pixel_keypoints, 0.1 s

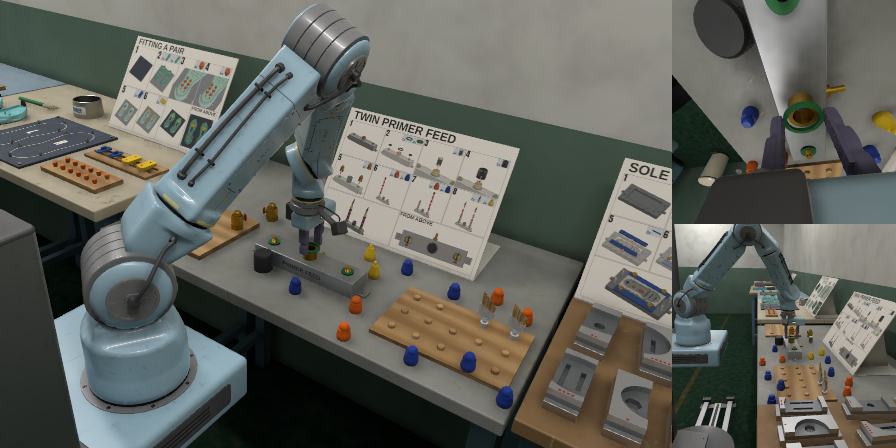R -62 48 1155, -7 88 47, 54 -36 76, 40. Base. Camera 662, 7 -88 -47

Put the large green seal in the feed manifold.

R471457501461543503476527499 B500500500
